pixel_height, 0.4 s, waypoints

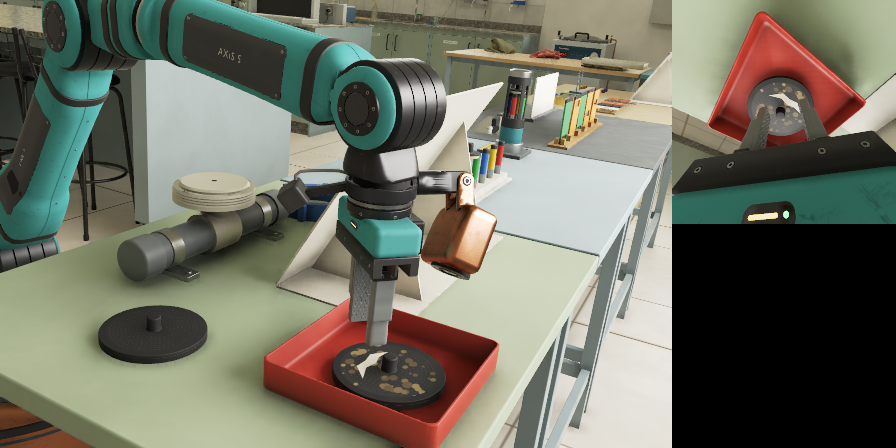R 56 319 621, 0 100 0, -31 0 95, 42. Camera 386, 2 33 94, 100 -7 0

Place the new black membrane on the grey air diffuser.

R217296069500500500500
